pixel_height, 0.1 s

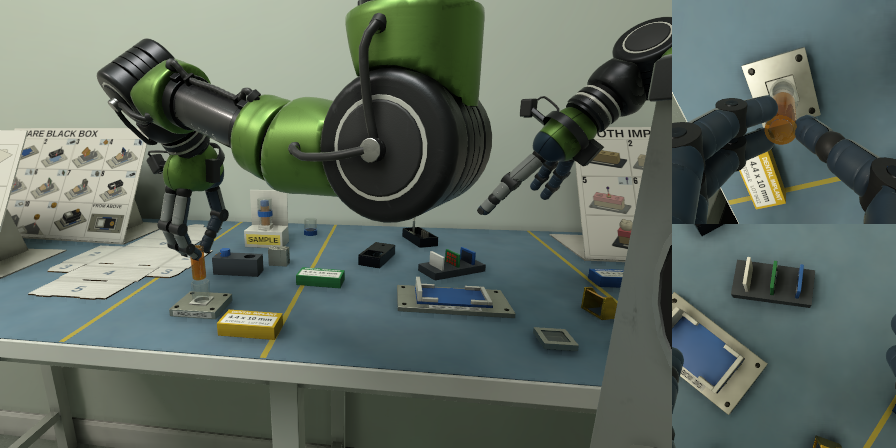R 286 115 611, -25 81 52, 83 -10 55, 126, tips 0 -75 146, 12 74 147, -12 74 147. L -207 178 558, -8 100 3, 49 1 87, 10, tips 0 15 145, 12 -13 147, -12 -13 147. Camera 279, 0 25 97, 100 0 0

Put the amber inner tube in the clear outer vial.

R516195164 L198254086498500501490t500492497i500507498m500507498
